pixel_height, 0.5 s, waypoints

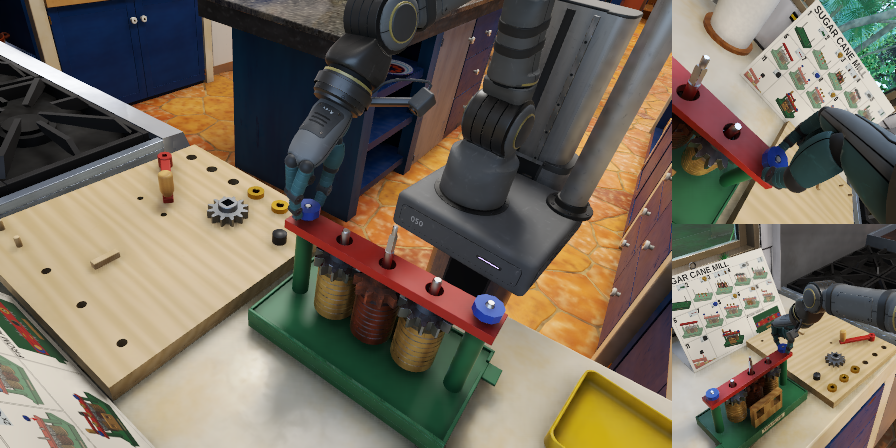R 4 305 429, -2 100 0, -61 -1 -79, 13, tips 13 22 105, 12 58 105, 5 38 53. Base. Camera 471, 7 61 79, 99 -11 0

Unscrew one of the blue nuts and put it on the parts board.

R308203167500416500487t500510498i502488497m500500500 B500500500
